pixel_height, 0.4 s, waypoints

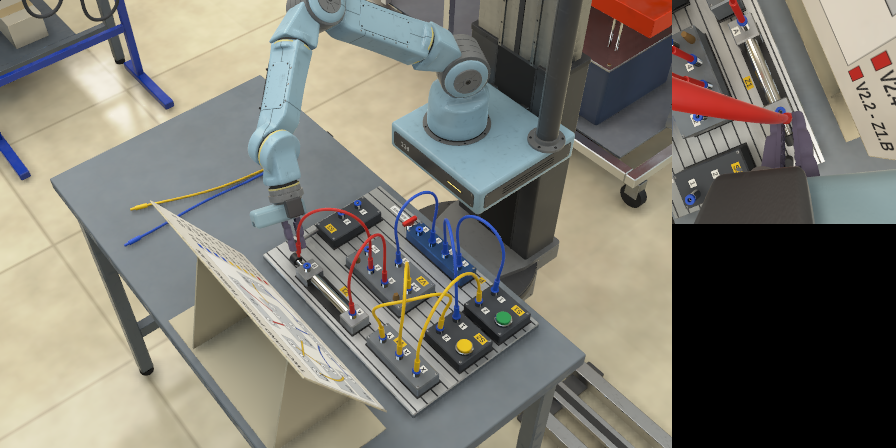R -142 1286 1117, 20 79 -58, -91 -7 -41, 8. Base. Camera 1398, -4 74 67, 100 5 0

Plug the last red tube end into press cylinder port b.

R306251090498500493492 B500501500
